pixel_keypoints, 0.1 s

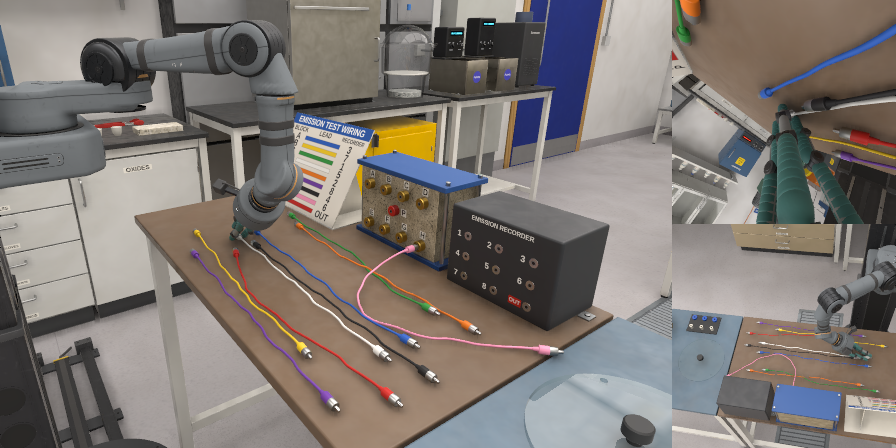R -236 18 1172, -43 36 83, 36 91 -20, 20. Base. Camera 473, 0 -93 -37

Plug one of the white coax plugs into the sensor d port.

R417483502401505500405517503
